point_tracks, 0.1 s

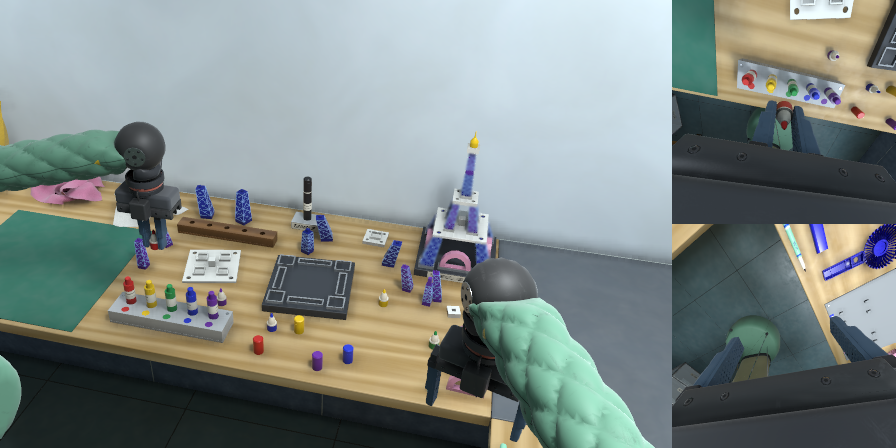R 188 257 920, -3 83 55, 88 29 -39, 110. L -357 34 1324, -2 83 56, 97 15 -18, 20. Base. Camera 1767, 3 -83 -55
0: (486.2, 347.2, 0.853)
1: (428.2, 392.8, 0.945)
2: (519.0, 430.8, 0.895)
10: (145.7, 187.6, 1.257)
11: (163.2, 241.6, 1.320)
12: (144.4, 238.5, 1.327)
base: (0.000, 0.000, 0.000)

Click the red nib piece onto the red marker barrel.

0: (485.9, 346.9, 0.853)
1: (428.1, 392.6, 0.945)
2: (518.9, 430.6, 0.894)
10: (122.7, 191.9, 1.270)
11: (136.2, 244.4, 1.335)
12: (126.9, 242.8, 1.338)
